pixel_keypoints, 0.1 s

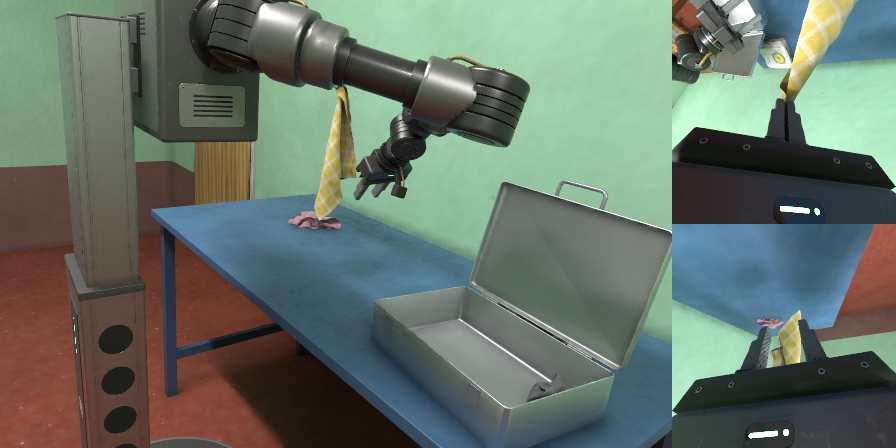R 74 -73 1197, -35 50 80, -87 14 -47, 40. L 2 -361 1309, 66 75 -5, 12 -4 99, 2. Base. Camera 541, 8 -95 -29

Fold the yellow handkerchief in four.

R546407515535446516514451516 L469239500500291503499287497 B500500500
